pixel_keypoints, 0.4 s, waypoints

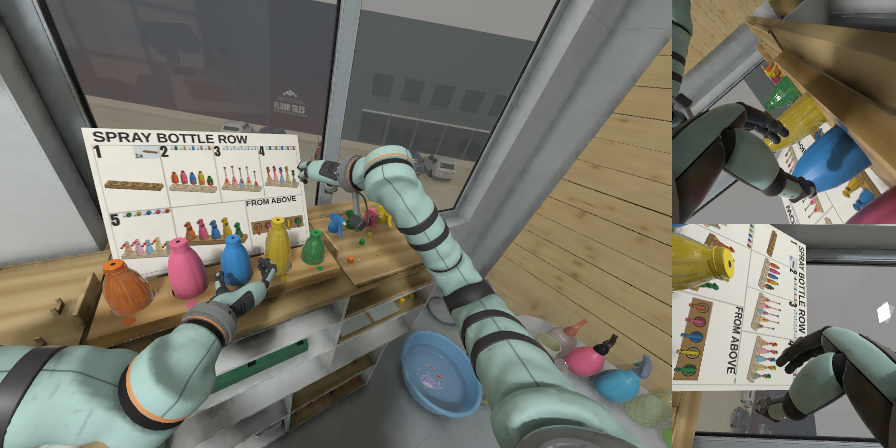R -43 -89 503, -19 11 97, -88 -47 -12, 41, tips 13 13 105, 18 65 105, 3 67 105. L -172 85 406, -49 -39 78, -87 16 -47, 58, tips 13 -6 105, 18 -75 106, 4 -77 105. Base. Head -31 19. Camera 414, 15 -82 -55

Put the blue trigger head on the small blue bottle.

R489388594494458527478437569t500506500i500495499m500497500 L419641499379578496429561502t500505499i500498499m500499500 B500500500
